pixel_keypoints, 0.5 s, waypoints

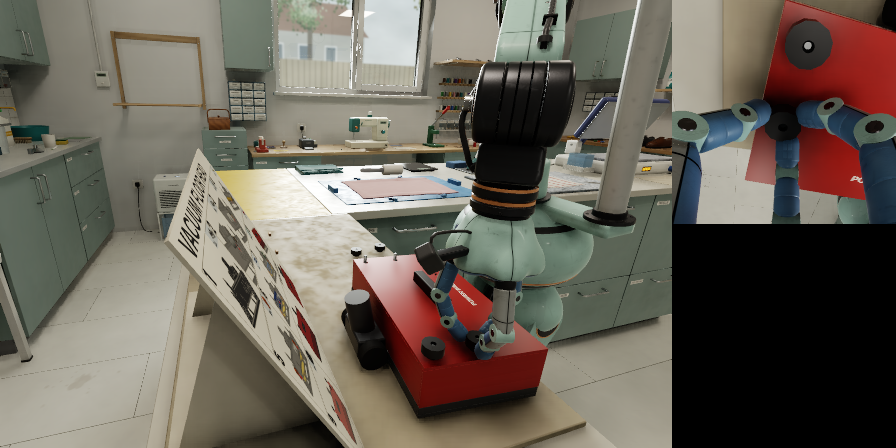R 162 128 406, -2 94 33, 4 -33 94, 20, tips 0 -19 146, 15 10 146, -14 11 146. Base. Camera 353, 2 -94 -33

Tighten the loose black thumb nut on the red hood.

R657520498645684493636648503t500499500i502500501m499500500 B500500500
